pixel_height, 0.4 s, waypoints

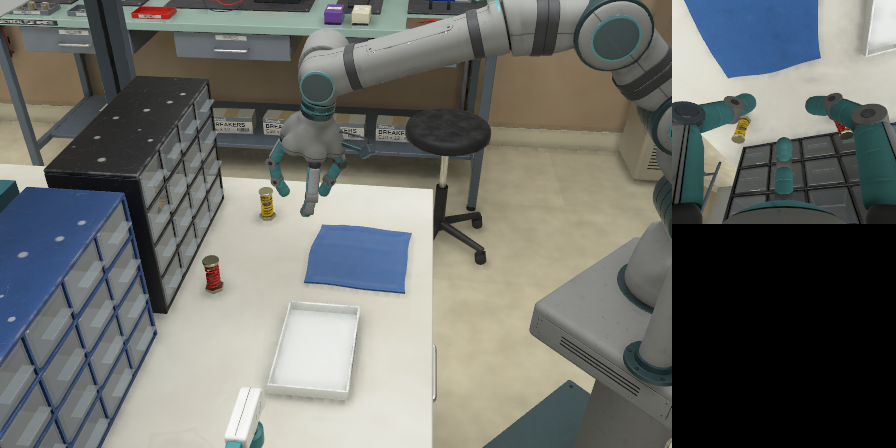R -66 660 1036, -16 98 7, -78 -9 -62, 65, tips 0 -48 179, 35 20 179, -34 20 179. Camera 818, 0 57 82, 100 1 0

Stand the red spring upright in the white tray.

R281180138502501502465t500520495i477487491m523487491
